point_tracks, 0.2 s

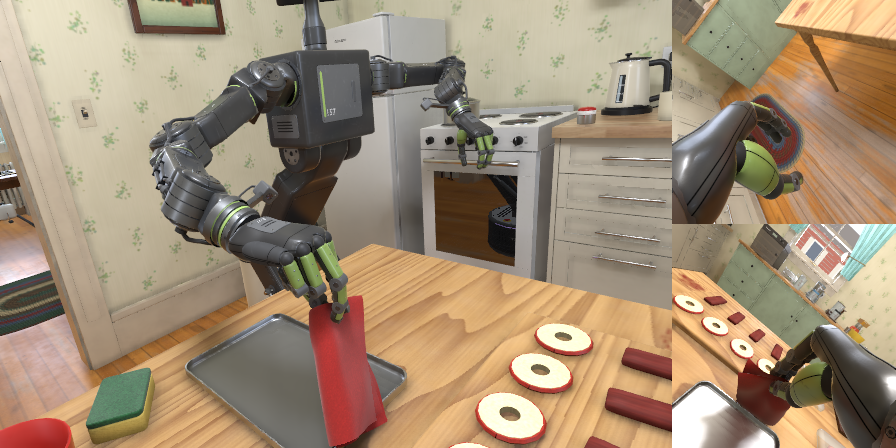R -1 97 475, 49 87 3, 71 -37 -60, 1, tips 16 34 126, 24 50 126, 7 50 127, -10 43 56, -22 42 51. L 383 -171 1147, 11 94 31, -48 -22 85, 47, tips 15 -16 124, 24 -78 125, 6 -78 125, -10 -40 66, -21 -39 59. Camera 383, -10 -95 -31
0: (282.5, 216.1, 0.471)
1: (327.7, 308.6, 0.481)
2: (340.2, 304.1, 0.469)
3: (0.016, 0.034, 0.126)
4: (0.024, 0.050, 0.126)
5: (0.007, 0.050, 0.127)
6: (-0.010, 0.043, 0.056)
7: (-0.022, 0.042, 0.051)
10: (471.6, 117.8, 1.110)
11: (462.9, 160.6, 1.176)
12: (481.3, 162.8, 1.119)
13: (0.015, -0.016, 0.124)
14: (0.024, -0.078, 0.125)
15: (0.006, -0.078, 0.125)
16: (-0.010, -0.040, 0.066)
17: (-0.021, -0.039, 0.059)

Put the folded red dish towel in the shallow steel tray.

0: (267.4, 226.7, 0.494)
1: (313.3, 313.3, 0.505)
2: (324.7, 308.6, 0.494)
3: (0.017, 0.055, 0.119)
4: (0.021, 0.041, 0.122)
5: (0.005, 0.040, 0.122)
6: (-0.011, 0.042, 0.056)
10: (471.8, 117.8, 1.110)
11: (463.1, 160.7, 1.175)
12: (481.6, 163.0, 1.118)
13: (0.015, -0.015, 0.124)
16: (-0.010, -0.040, 0.065)
17: (-0.021, -0.040, 0.058)
